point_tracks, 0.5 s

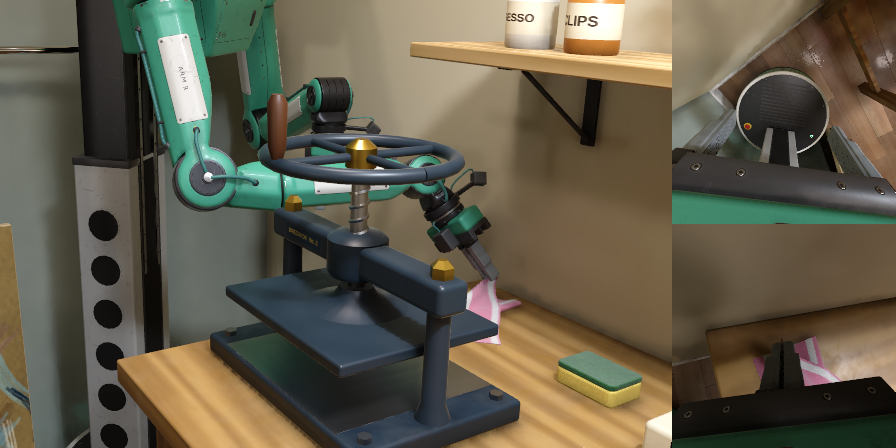R 269 86 1411, 59 80 8, 42 -21 -88, 2. L -19 -56 1655, -3 96 28, -21 26 -94, 110. Camera 1306, 3 -96 -27
0: (448.8, 217.2, 1.401)
1: (484.6, 273.0, 1.421)
2: (492.0, 271.0, 1.401)
10: (327.3, 138.1, 1.622)
11: (318.6, 203.3, 1.594)
12: (332.3, 188.6, 1.716)

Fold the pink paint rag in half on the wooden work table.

0: (440.6, 222.0, 1.420)
1: (471.8, 278.2, 1.452)
2: (487.4, 274.0, 1.409)
10: (327.4, 138.1, 1.622)
11: (318.7, 203.4, 1.594)
12: (332.4, 188.7, 1.716)
